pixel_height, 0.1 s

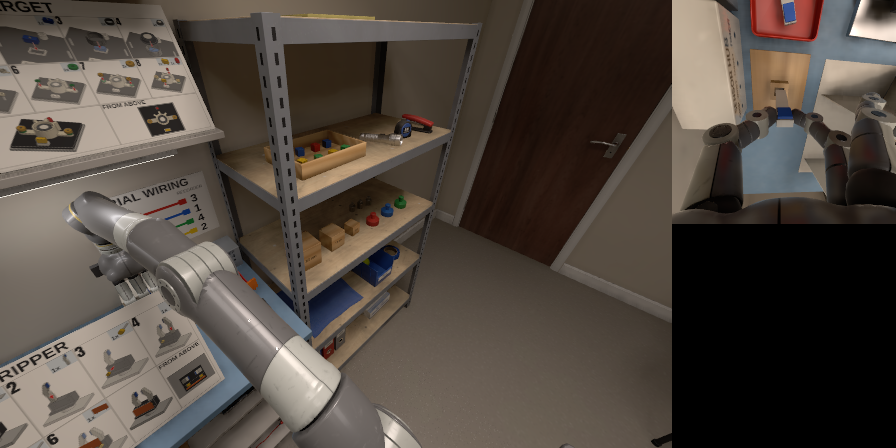R -555 621 504, 5 100 -5, 71 -7 -70, 14, tips 0 -20 175, 30 106 171, 0 17 177, -30 112 168. Base. Camera 772, 0 59 81, 100 0 0

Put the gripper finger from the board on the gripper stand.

R151290165500468500486t500514494i500502498m500479491r500498501
